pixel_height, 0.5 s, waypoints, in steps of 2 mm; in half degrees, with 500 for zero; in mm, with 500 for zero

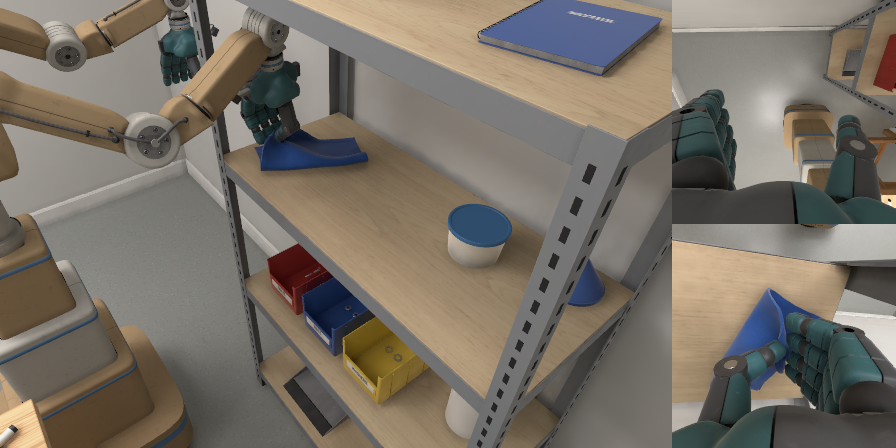R -140 605 1058, 0 99 15, -69 -11 72, 0, tips 0 -10 176, 43 13 182, 14 13 182, -14 13 182, -43 13 182. L -450 672 1457, 0 100 0, 61 0 -79, 156, tips 0 97 180, 43 -93 183, 14 -93 183, -14 -93 183, -43 -93 183. Camera 1718, 0 65 76, 100 0 0

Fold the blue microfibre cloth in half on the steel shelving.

R274139540485487501500t500510496i500495498m500495498r500495498l500495498 L191084522500500500500
